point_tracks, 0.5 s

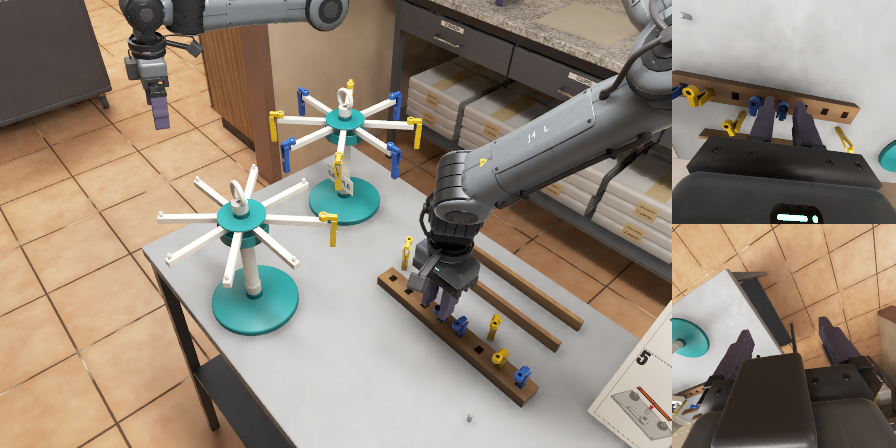R -369 -235 1094, -8 75 65, -39 -63 67, 94. L 173 135 897, 1 73 68, -64 -52 56, 28. Base. Camera 1594, 0 -73 -68
0: (148.2, 53.7, 1.016)
1: (161.5, 123.3, 1.056)
2: (152.3, 96.7, 1.132)
10: (446.8, 253.5, 0.816)
11: (426.7, 294.2, 0.911)
12: (447.8, 311.2, 0.884)
base: (0.000, 0.000, 0.000)

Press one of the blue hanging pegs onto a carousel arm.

0: (148.3, 53.7, 1.016)
1: (161.6, 123.3, 1.056)
2: (152.4, 96.7, 1.132)
10: (445.7, 259.0, 0.824)
11: (425.8, 298.8, 0.919)
12: (446.7, 315.7, 0.892)
